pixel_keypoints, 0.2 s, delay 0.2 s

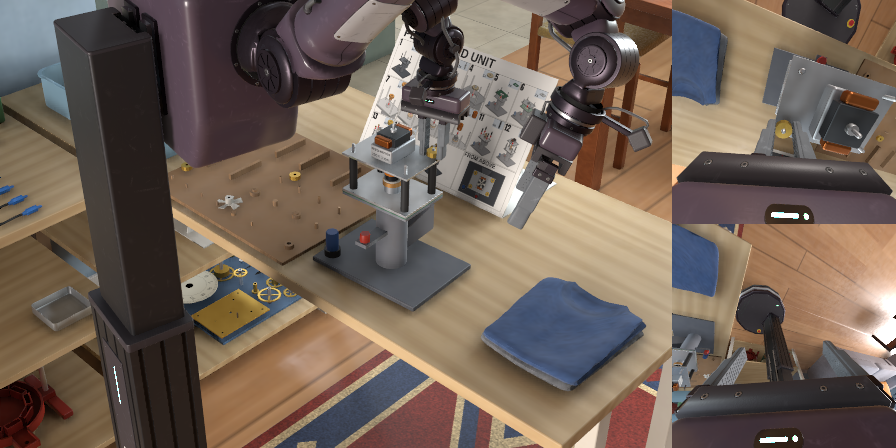R 243 -31 1323, -39 80 46, -25 39 -89, 110. L 173 -133 1817, 1 84 55, -86 -28 43, 23. Base. Camera 1914, -1 -83 -55

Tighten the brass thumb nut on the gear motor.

R729347500688436500680492500 L599296501595381503599392500 B500500500
